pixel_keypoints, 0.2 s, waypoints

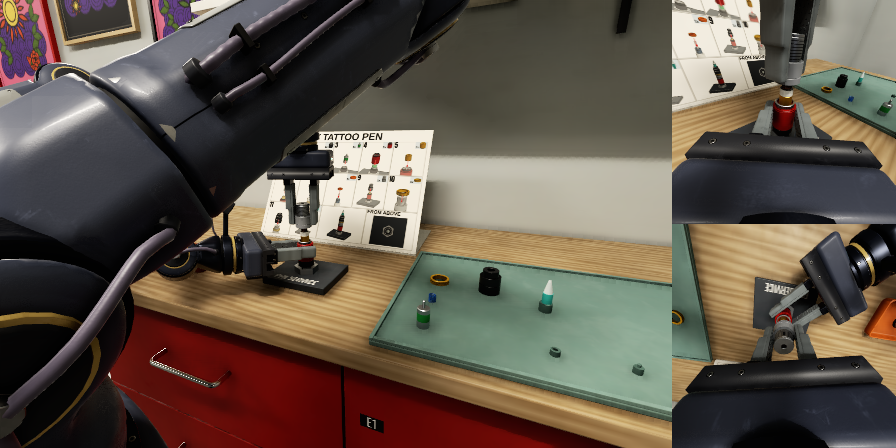R -60 -12 628, 2 96 28, -99 -3 17, 29. L -57 47 645, 92 -5 39, 39 25 -89, 29. Base. Camera 288, -3 -96 -29

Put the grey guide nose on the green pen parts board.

R462381496472481500461480492 L405543500471538520467532481 B500500500
